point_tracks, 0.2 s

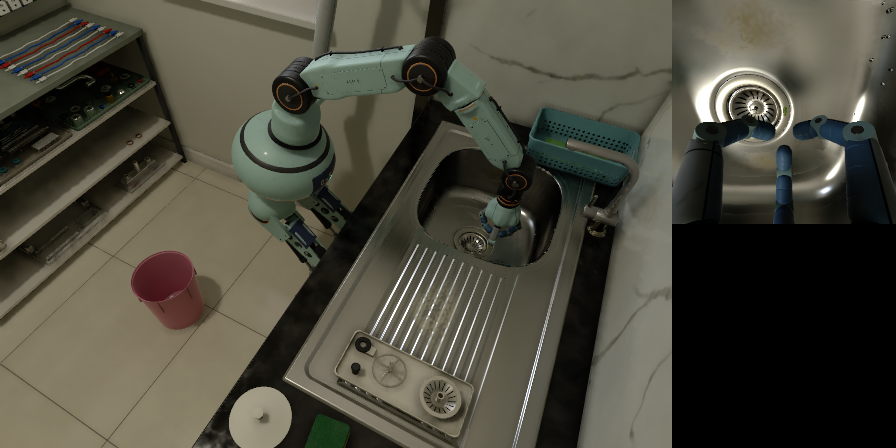R 460 36 1284, 2 65 76, 52 64 -56, 22, tips 0 -19 133, 17 10 133, -16 10 133. Base. Camera 1714, -1 -64 -77
0: (503.8, 207.5, 1.193)
1: (487.4, 230.5, 1.296)
2: (498.0, 240.1, 1.272)
3: (0.000, -0.019, 0.133)
4: (0.017, 0.010, 0.133)
5: (-0.016, 0.010, 0.133)
base: (0.000, 0.000, 0.000)

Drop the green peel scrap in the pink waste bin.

0: (504.9, 210.9, 1.201)
1: (488.9, 233.6, 1.304)
2: (499.5, 243.1, 1.280)
5: (-0.017, 0.010, 0.132)
